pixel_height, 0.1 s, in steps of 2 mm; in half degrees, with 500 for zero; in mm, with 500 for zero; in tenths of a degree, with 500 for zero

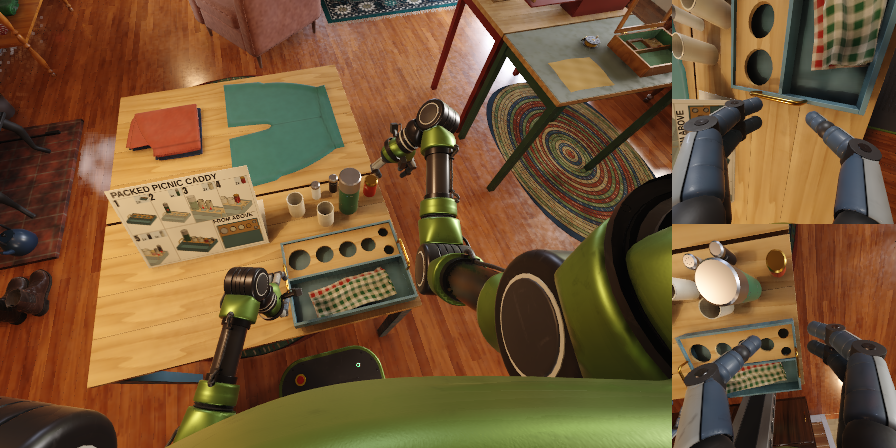R 161 742 557, -1 99 14, 98 -2 18, 51, tips 0 -34 145, 12 33 147, -12 33 147. L -153 885 244, 10 87 49, 25 45 -86, 48, tips 0 33 146, 12 -31 147, -12 -32 147. Base. Camera 1814, 0 89 46, 100 0 0

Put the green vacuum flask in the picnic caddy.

R390164540485518500501t500500500i500500500m500500500 L282289464500500500500t500500500i500500500m500500500 B500500500
